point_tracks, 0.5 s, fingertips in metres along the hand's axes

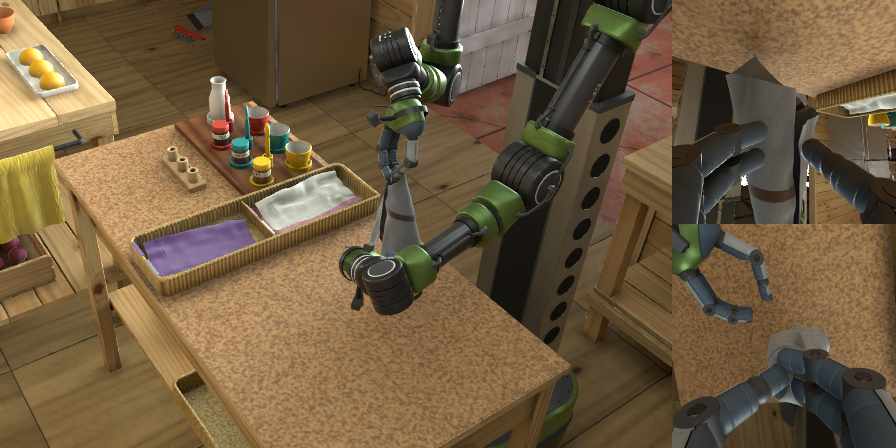R 115 -100 1558, -16 89 42, -55 -43 72, 0, tips 0 -3 142, 12 4 145, -12 3 144. L 82 66 1571, 27 -9 96, -93 -29 23, 26, tips 0 22 146, 12 -21 147, -12 -21 147. Base. Camera 1183, 3 -79 -61
0: (405.2, 113.8, 1.507)
1: (396.4, 173.9, 1.550)
2: (390.3, 170.0, 1.565)
3 thumb: (0.000, -0.003, 0.142)
4 index: (0.012, 0.004, 0.145)
5 middle: (-0.012, 0.003, 0.144)
10: (362.3, 264.6, 1.456)
11: (365.6, 252.7, 1.576)
12: (387.2, 259.6, 1.566)
13 thumb: (0.000, 0.022, 0.146)
14 index: (0.012, -0.021, 0.147)
15 middle: (-0.012, -0.021, 0.147)
base: (0.000, 0.000, 0.000)

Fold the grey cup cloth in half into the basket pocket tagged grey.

0: (410.6, 112.4, 1.512)
1: (401.1, 172.0, 1.557)
2: (395.3, 167.8, 1.572)
3 thumb: (0.000, 0.009, 0.135)
4 index: (0.012, -0.008, 0.139)
5 middle: (-0.012, -0.008, 0.139)
10: (348.7, 255.6, 1.481)
11: (354.0, 244.5, 1.601)
12: (375.9, 251.9, 1.589)
13 thumb: (0.000, 0.023, 0.146)
14 index: (0.012, -0.022, 0.147)
15 middle: (-0.012, -0.022, 0.147)
